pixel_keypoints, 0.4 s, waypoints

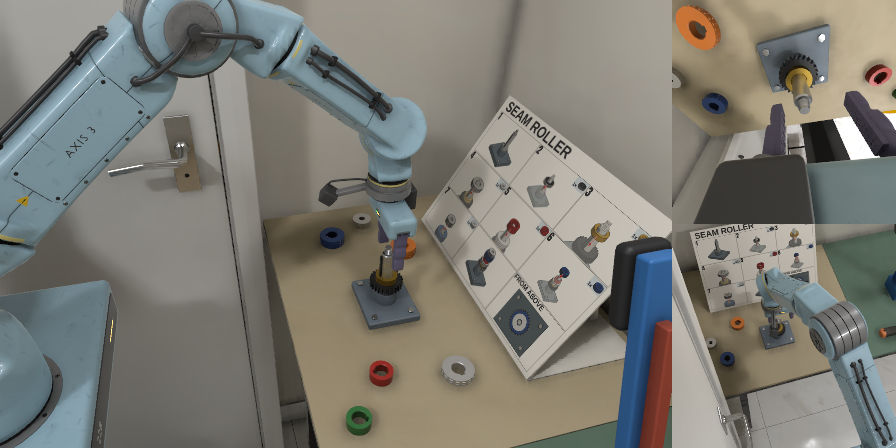R 79 22 874, 0 80 59, 24 58 -78, 60. Base. Camera 668, 0 -80 -60

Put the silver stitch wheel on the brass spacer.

R557411467542489470564531471 B500500500
